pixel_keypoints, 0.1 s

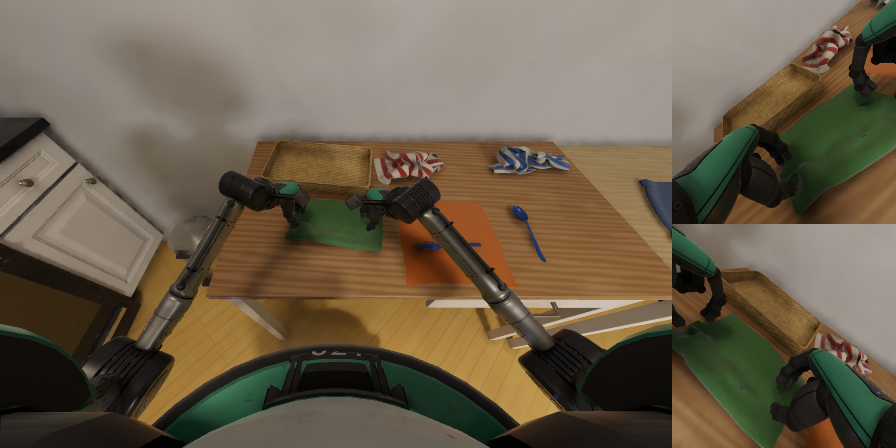R 85 -9 597, -13 58 80, -10 -81 58, 26, tips 15 26 124, 23 68 125, 6 68 125, -10 40 66, -22 39 60. L -107 -25 612, 10 60 80, -24 79 -56, 26, tips 15 -26 125, 24 -67 125, 6 -67 125, -10 -40 66, -22 -39 59. Base. Head 0 52. Camera 1376, 0 -58 -82

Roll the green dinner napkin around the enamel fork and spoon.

R545445504534504500529480507t500497500i500503500m500503500r500500500l500500500 L448435504456495502464472507t500502500i500497500m500497500r500500500l500500500 B500500500 E500500
